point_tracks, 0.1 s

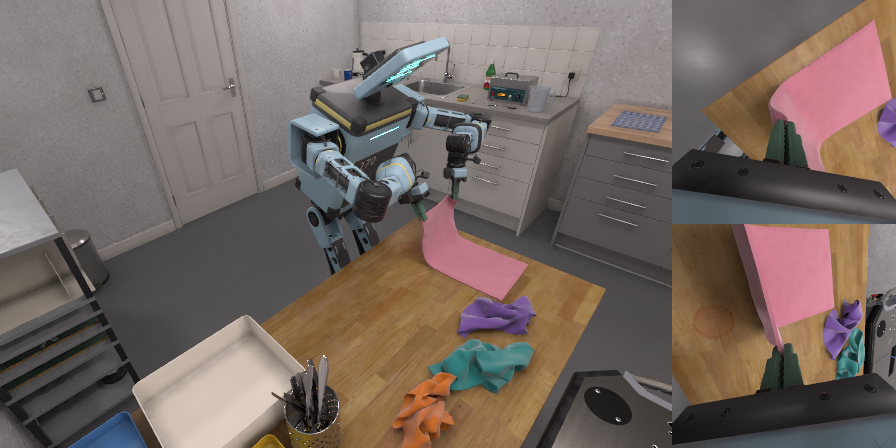R 314 -22 1321, 42 89 20, 62 -12 -78, 3. L 468 -111 1439, 8 90 42, 0 42 -91, 3. Base. Camera 1651, -4 -84 -54
0: (409.2, 186.8, 1.297)
1: (419.2, 217.3, 1.330)
2: (424.4, 216.4, 1.311)
10: (455.5, 165.2, 1.388)
11: (454.6, 195.8, 1.428)
12: (452.9, 193.8, 1.449)
base: (0.000, 0.000, 0.000)

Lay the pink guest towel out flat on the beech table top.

0: (400.5, 193.5, 1.339)
1: (409.8, 222.9, 1.374)
2: (415.1, 222.2, 1.354)
10: (445.8, 172.1, 1.433)
11: (445.0, 201.5, 1.474)
12: (443.6, 199.7, 1.492)
